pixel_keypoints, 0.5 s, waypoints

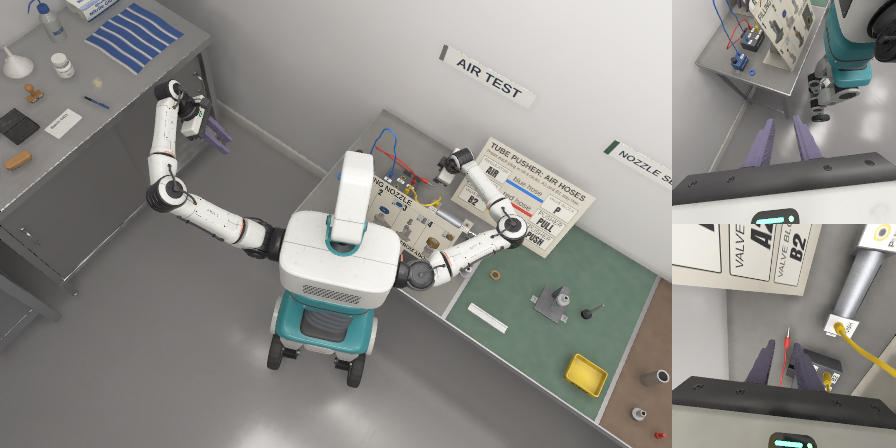R 395 -185 1924, -9 11 99, -52 84 -14, 34. L -351 -252 1605, 45 44 78, -11 89 -45, 35. Base. Camera 2592, 8 -44 -90

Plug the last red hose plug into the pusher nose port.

R595402546594423539589434535 L365347500 B500500500
